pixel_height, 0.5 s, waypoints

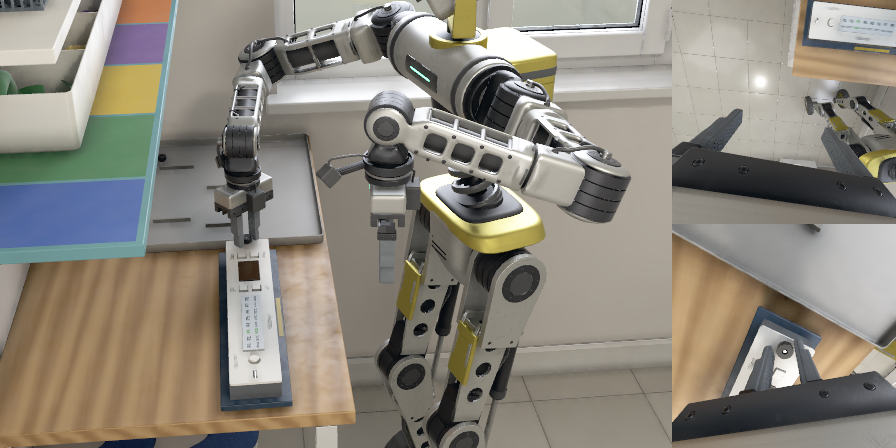R -182 1011 1677, 0 100 1, 69 -1 72, 29. L 68 756 1212, 0 100 0, 4 0 100, 110. Base. Camera 1075, 0 51 86, 100 1 0

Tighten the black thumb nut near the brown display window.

R245235065500384499500 B500500500
